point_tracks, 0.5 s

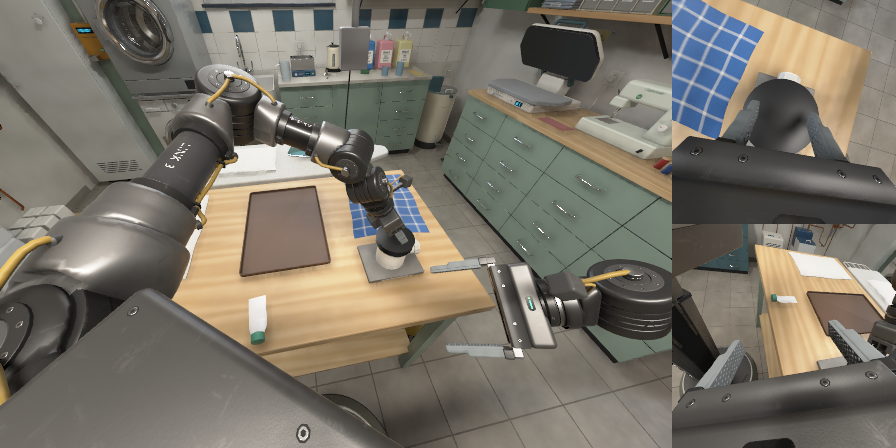R 182 136 370, -88 21 43, -6 -94 33, 110. L 173 18 636, 51 48 71, 28 69 -67, 63. Base. Camera 622, 0 -69 -72
0: (537.1, 301.2, 0.318)
1: (454.5, 350.0, 0.348)
2: (436.6, 266.0, 0.391)
10: (380.6, 206.6, 0.551)
11: (402.9, 240.1, 0.608)
12: (389.5, 219.3, 0.664)
base: (0.000, 0.000, 0.000)

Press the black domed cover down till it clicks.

0: (536.7, 301.2, 0.318)
1: (454.1, 350.0, 0.348)
2: (436.3, 265.9, 0.391)
10: (381.3, 211.2, 0.563)
11: (400.3, 239.2, 0.632)
12: (392.4, 226.7, 0.666)
